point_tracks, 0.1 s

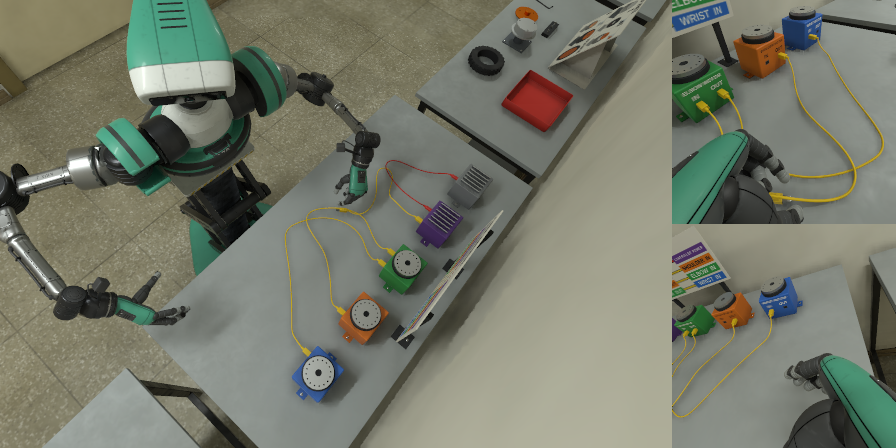R -436 182 1002, 42 -35 84, 62 78 1, 96, tips 15 -12 123, 21 106 124, 4 106 125, -13 107 122, -28 104 102. L 10 -92 1299, -57 39 73, -30 -92 26, 14, tips 15 -26 124, 15 -67 125, 7 -44 74, -10 -40 67, -21 -39 60. Base. Camera 1207, 9 -43 -90
0: (130.3, 317.3, 0.902)
1: (156.1, 274.8, 1.001)
2: (183.8, 309.0, 1.003)
3: (0.015, -0.012, 0.123)
4: (0.021, 0.106, 0.124)
5: (0.004, 0.106, 0.125)
6: (-0.013, 0.107, 0.122)
7: (-0.028, 0.104, 0.102)
10: (359.3, 179.4, 1.212)
11: (336.3, 191.5, 1.303)
12: (339.3, 200.5, 1.294)
13: (0.015, -0.026, 0.124)
14: (0.015, -0.067, 0.125)
15: (0.007, -0.044, 0.074)
16: (-0.010, -0.040, 0.067)
17: (-0.021, -0.039, 0.060)
base: (0.000, 0.000, 0.000)

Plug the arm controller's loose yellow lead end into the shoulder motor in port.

0: (130.3, 317.3, 0.902)
1: (156.2, 274.8, 1.001)
2: (183.8, 309.0, 1.003)
10: (353.0, 182.6, 1.218)
11: (331.6, 194.0, 1.313)
12: (333.1, 203.0, 1.301)
13: (0.015, -0.027, 0.124)
15: (0.007, -0.044, 0.073)
16: (-0.010, -0.040, 0.066)
